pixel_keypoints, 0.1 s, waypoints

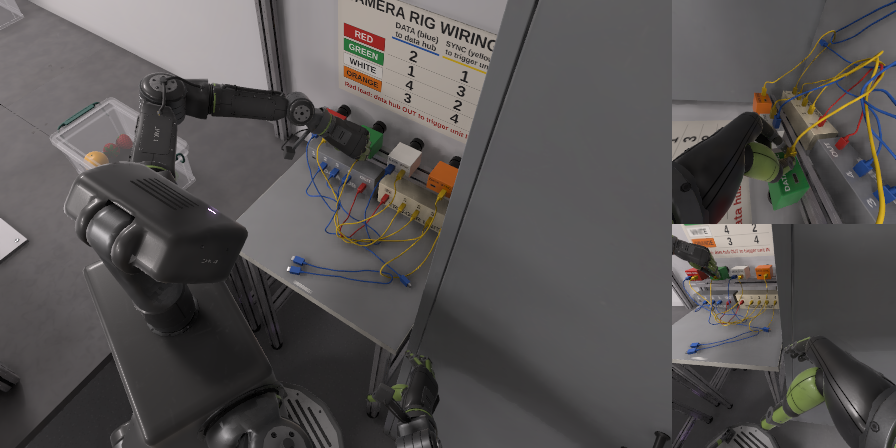R 110 301 951, -43 9 90, 71 -57 40, 96, tips 15 -12 123, 21 106 124, 4 106 125, -13 107 122, -28 104 102. L 66 -182 1245, 41 8 91, -76 -52 39, 0, tips 17 -37 124, 16 -57 126, 6 -45 63, -10 -43 56, -22 -42 51. Base. Camera 1085, -1 -58 -81

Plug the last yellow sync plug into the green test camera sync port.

R591743501535756502573695501 L507374505521386505529392503t502471486i506532484m500501501r500500500l500500500 B500501500
